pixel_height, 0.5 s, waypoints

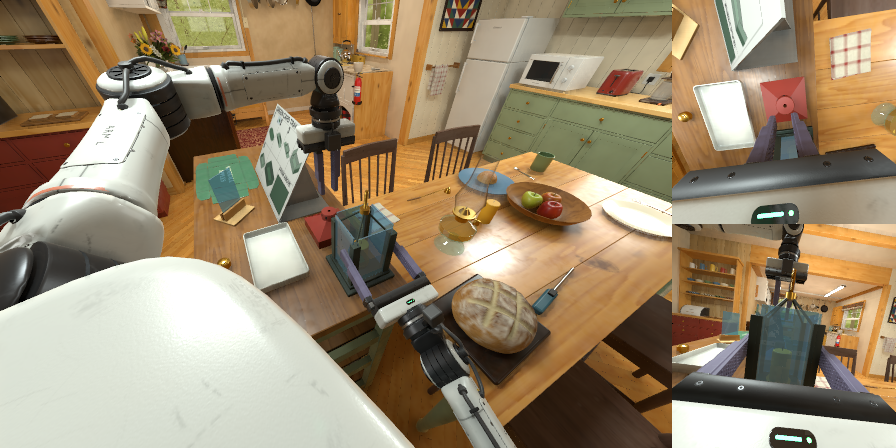R 75 390 360, -43 -17 89, 90 0 44, 112. L -22 331 527, 0 100 1, 89 -1 45, 28. Base. Head 45 41. Camera 501, 0 66 75, 100 0 0

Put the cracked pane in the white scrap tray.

R367246110500500500493 L328179229499500500488 B500500500 E500500
